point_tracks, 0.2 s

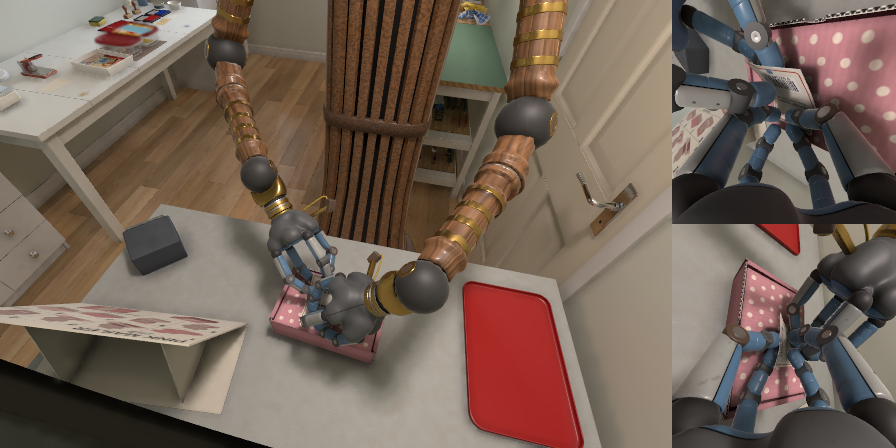R -33 135 726, 49 87 2, -73 42 -54, 21, tips 0 -19 175, 22 0 179, -1 22 179, -17 -3 176. L -41 199 695, -61 36 70, 73 -8 68, 16, tips 0 16 177, 19 0 179, 0 -20 179, -16 1 177. Base. Camera 751, 3 -66 -75
0: (294.1, 236.5, 0.724)
1: (327.1, 278.0, 0.737)
2: (313.4, 287.6, 0.715)
3: (0.000, -0.019, 0.175)
4: (0.022, 0.000, 0.179)
5: (-0.001, 0.022, 0.179)
6: (-0.017, -0.003, 0.176)
10: (352.3, 305.0, 0.611)
11: (322.4, 312.9, 0.707)
12: (309.6, 317.5, 0.682)
13: (0.000, 0.016, 0.177)
14: (0.019, 0.000, 0.179)
15: (0.000, -0.020, 0.179)
16: (-0.016, 0.001, 0.177)
base: (0.000, 0.000, 0.000)

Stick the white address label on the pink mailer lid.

0: (294.7, 232.0, 0.722)
1: (330.2, 272.0, 0.739)
2: (312.2, 284.5, 0.709)
3: (0.000, -0.031, 0.179)
4: (0.023, 0.000, 0.179)
5: (0.000, 0.023, 0.179)
6: (-0.027, 0.001, 0.179)
10: (351.7, 306.8, 0.618)
11: (324.9, 313.7, 0.719)
12: (306.7, 320.4, 0.684)
13: (0.000, 0.032, 0.184)
14: (0.020, 0.000, 0.179)
16: (-0.030, 0.004, 0.182)
